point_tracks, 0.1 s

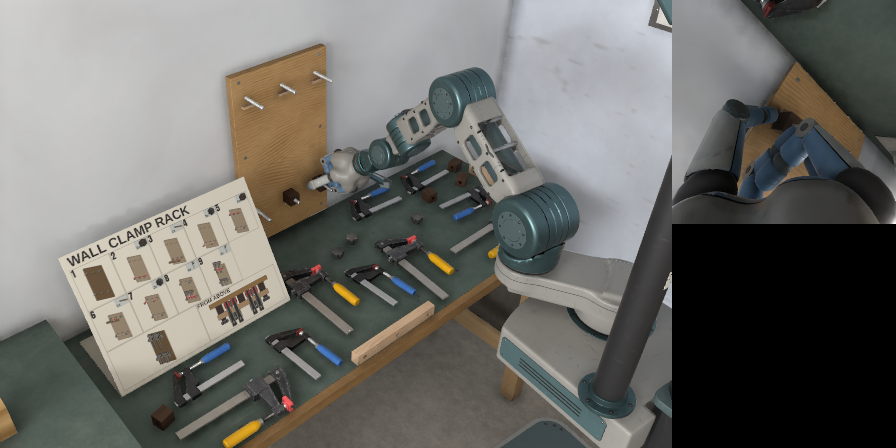R -31 -110 1762, -57 19 80, -72 35 -60, 40, tips 0 -24 157, -23 0 95, 0 35 159, 15 0 122. Base. Camera 1119, 0 -79 -61
0: (351.0, 167.3, 1.667)
1: (331.3, 175.7, 1.780)
2: (313.9, 183.1, 1.744)
3: (0.000, -0.024, 0.157)
4: (-0.023, 0.000, 0.095)
5: (0.000, 0.035, 0.159)
6: (0.015, 0.000, 0.122)
base: (0.000, 0.000, 0.000)

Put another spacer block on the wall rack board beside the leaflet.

0: (353.1, 166.4, 1.659)
1: (332.9, 175.0, 1.772)
2: (316.0, 182.2, 1.737)
3: (0.000, -0.025, 0.157)
4: (-0.023, 0.000, 0.098)
5: (0.000, 0.033, 0.158)
6: (0.020, 0.000, 0.112)
